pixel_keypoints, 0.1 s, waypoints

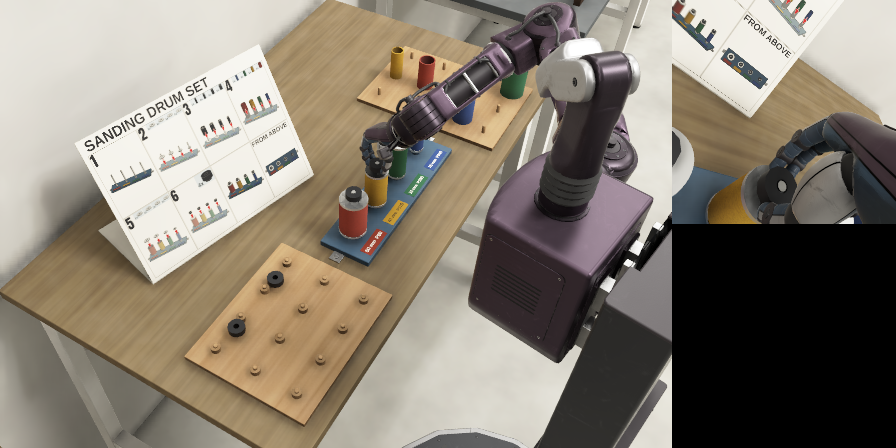R 80 -117 1433, 0 67 74, -59 -60 54, 24, tips 12 20 104, 20 57 105, 6 58 105, -8 35 47, -18 35 43. Base. Camera 1107, 0 -67 -74

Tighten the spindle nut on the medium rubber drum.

R542339500541417501538402498t503521493i498488496m500489496r500501499l501500500 B501500500
